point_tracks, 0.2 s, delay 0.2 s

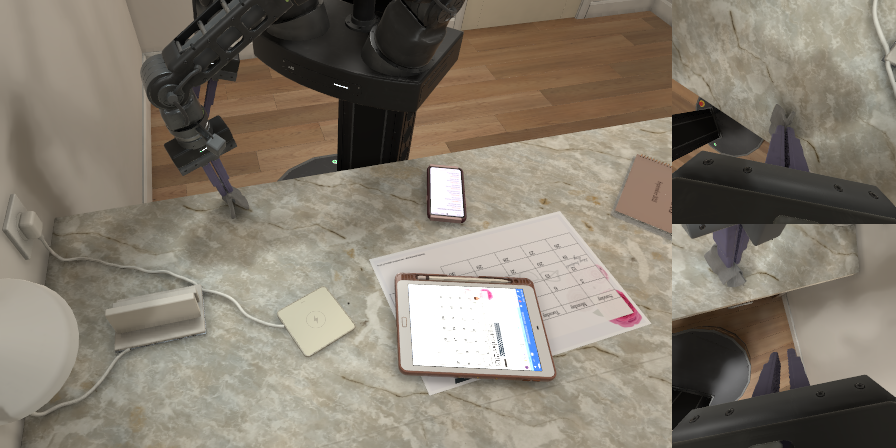R -284 -239 1028, -33 63 70, -92 -6 -38, 14. L -222 -74 974, 16 56 82, -84 51 -19, 3. Camera 774, 2 -64 -76
0: (207.2, 58.7, 0.943)
1: (207.4, 109.6, 1.034)
2: (190.5, 107.2, 1.021)
10: (199.9, 144.2, 0.876)
11: (217.7, 188.7, 0.972)
12: (228.0, 182.9, 0.977)

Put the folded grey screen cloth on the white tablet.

0: (207.0, 58.7, 0.944)
1: (207.2, 109.7, 1.034)
2: (190.3, 107.3, 1.022)
10: (216.8, 146.0, 0.850)
11: (234.6, 191.2, 0.946)
12: (244.2, 185.6, 0.950)
